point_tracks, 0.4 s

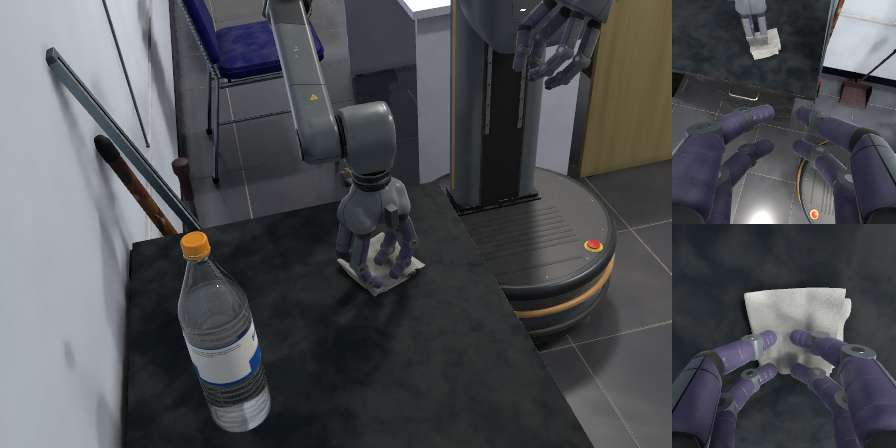R 72 74 1184, 10 78 61, 83 -40 38, 14, tips 22 -17 176, 22 16 176, -22 16 176, -22 -19 176. L 346 -264 1217, -45 82 35, -40 -54 75, 23, tips 22 21 176, 22 -21 176, -22 -21 176, -22 21 176. Camera 817, -10 -78 -62
0: (373.1, 210.1, 1.111)
1: (369.4, 271.1, 1.178)
2: (385.7, 262.6, 1.191)
3: (0.022, -0.017, 0.176)
4: (0.022, 0.016, 0.176)
5: (-0.022, 0.016, 0.176)
6: (-0.022, -0.019, 0.176)
10: (575.1, 5.6, 1.175)
11: (528.2, 65.6, 1.233)
12: (543.2, 74.8, 1.201)
13: (0.022, 0.021, 0.176)
14: (0.022, -0.021, 0.176)
15: (-0.022, -0.021, 0.176)
16: (-0.022, 0.021, 0.176)

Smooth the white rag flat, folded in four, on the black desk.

0: (401.3, 204.7, 1.116)
1: (396.1, 265.8, 1.183)
2: (412.2, 257.3, 1.196)
4: (0.022, 0.017, 0.176)
5: (-0.022, 0.017, 0.176)
6: (-0.022, -0.018, 0.176)
10: (575.1, 5.7, 1.175)
11: (528.1, 65.7, 1.232)
12: (543.1, 75.0, 1.201)
